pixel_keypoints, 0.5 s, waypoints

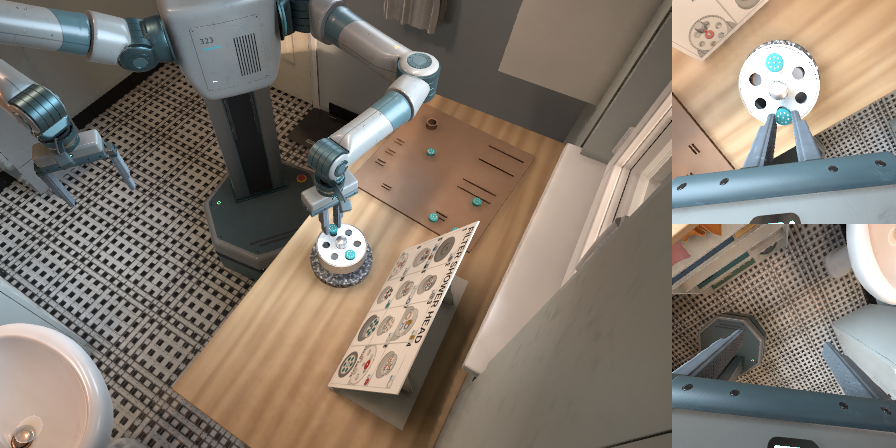R -558 -76 1058, 1 54 84, -94 30 -18, 128. L -12 4 1154, 1 54 84, -84 46 -28, 25. Base. Camera 1088, -1 -55 -84

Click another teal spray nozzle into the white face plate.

R240401500297438500233464500 L494461504489506505501497502 B500500500
